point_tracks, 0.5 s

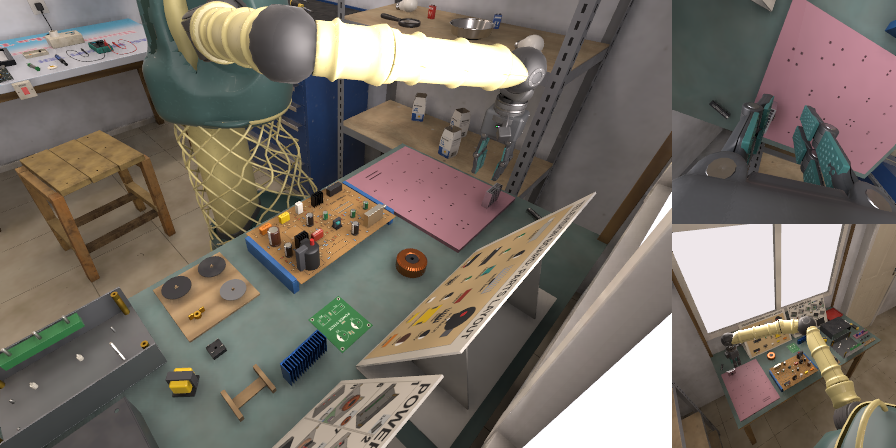R 376 -141 882, 0 73 68, -78 -42 46, 38. Base. Camera 629, 0 -74 -68
0: (503.6, 120.2, 0.801)
1: (499.8, 169.7, 0.869)
2: (476.7, 161.4, 0.896)
base: (0.000, 0.000, 0.000)

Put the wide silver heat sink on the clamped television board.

0: (515.9, 122.6, 0.829)
1: (511.4, 171.3, 0.894)
2: (488.9, 161.5, 0.927)
